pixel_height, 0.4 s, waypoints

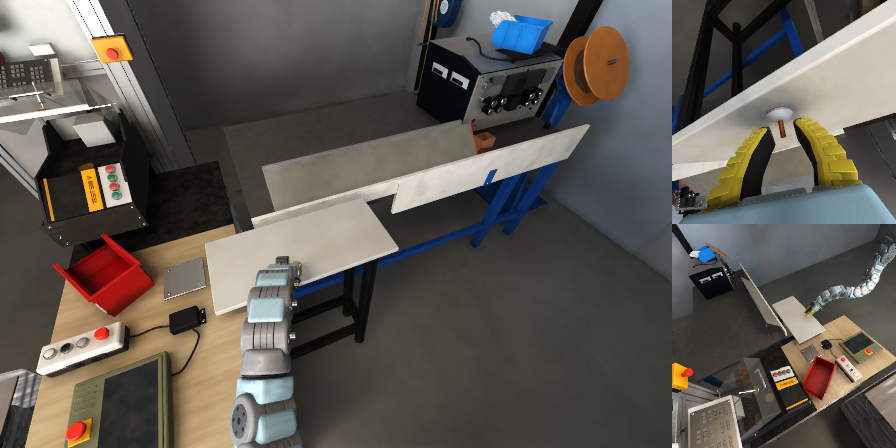R -146 740 504, -4 71 70, -100 0 -5, 29. Base. Camera 768, 0 74 68, 100 0 0

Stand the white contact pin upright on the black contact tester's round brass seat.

R287266028500500500472 B500500500
